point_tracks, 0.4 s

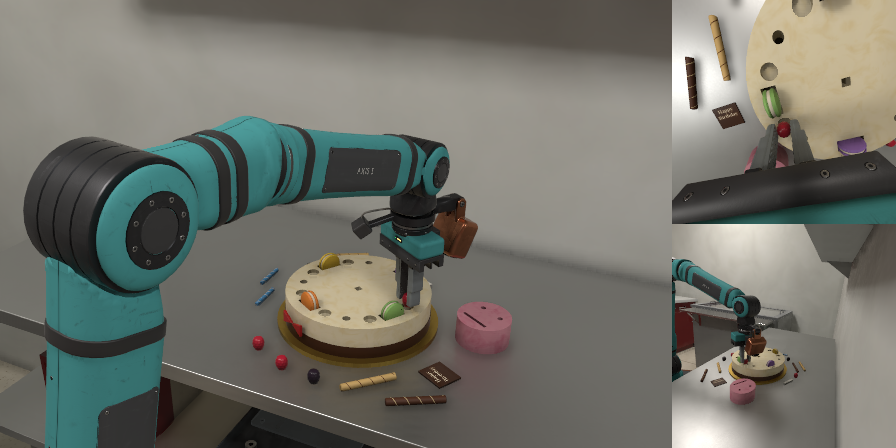R 118 115 1176, -1 90 43, -50 -38 78, 19. Camera 1489, 1 -91 -43
0: (411.0, 227.1, 1.125)
1: (414.1, 298.9, 1.161)
2: (400.4, 288.1, 1.192)

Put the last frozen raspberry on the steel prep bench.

0: (411.6, 217.1, 1.118)
1: (413.5, 288.7, 1.157)
2: (402.1, 279.9, 1.182)
